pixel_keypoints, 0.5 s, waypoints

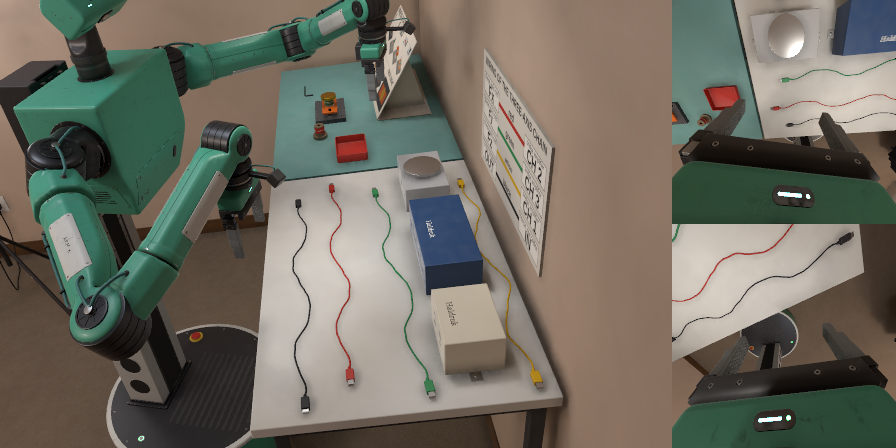R -174 19 1227, 12 81 58, -22 59 -78, 110. L 106 -359 1587, 12 81 58, -22 59 -78, 110. Base. Camera 983, -12 -80 -58

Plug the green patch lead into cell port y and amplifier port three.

R402440498424488498403546498 L537226498536310498545279498 B567417568
